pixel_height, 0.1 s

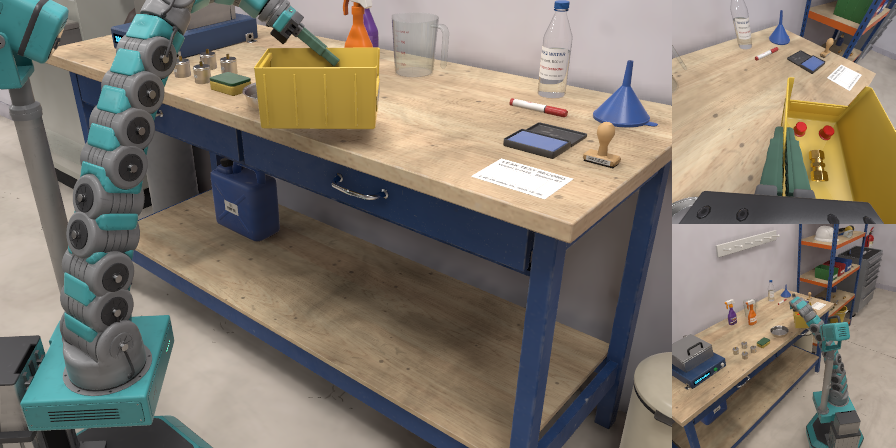R -19 392 1439, 75 65 -9, -9 -4 -99, 3. Camera 1194, -2 48 88, 100 3 0

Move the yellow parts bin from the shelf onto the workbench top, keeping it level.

R344055795499487499497
